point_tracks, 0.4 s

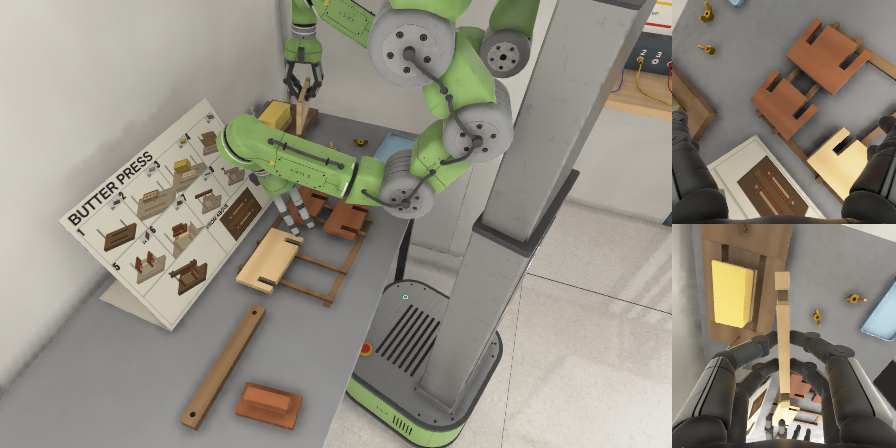R -85 -347 1183, -5 72 69, 99 10 -3, 5, tips 18 -10 145, 18 11 146, -18 10 145, -18 -11 146. L -98 -73 1038, 27 31 91, 31 87 -38, 126, tips 18 101 127, 18 -103 129, -18 -102 129, -18 102 129. Base. Camera 819, 0 -68 -74
0: (302.9, 46.4, 1.100)
1: (298.1, 91.1, 1.184)
2: (307.5, 92.0, 1.183)
3: (0.018, -0.010, 0.145)
4: (0.018, 0.011, 0.146)
5: (-0.018, 0.010, 0.145)
6: (-0.018, -0.011, 0.146)
10: (271.8, 170.1, 0.929)
11: (301.5, 218.7, 1.010)
12: (284.1, 165.7, 1.066)
13: (0.018, 0.101, 0.127)
14: (0.018, -0.103, 0.129)
15: (-0.018, -0.102, 0.129)
16: (-0.018, 0.102, 0.129)
base: (0.000, 0.000, 0.000)

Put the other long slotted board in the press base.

0: (292.3, 42.3, 1.113)
1: (291.7, 85.2, 1.204)
2: (298.7, 86.5, 1.199)
3: (0.018, 0.018, 0.127)
4: (0.018, -0.032, 0.114)
5: (-0.018, -0.030, 0.116)
6: (-0.018, 0.030, 0.116)
10: (269.9, 180.5, 0.908)
11: (287.3, 238.1, 0.978)
12: (285.2, 182.6, 1.048)
15: (-0.018, -0.102, 0.128)
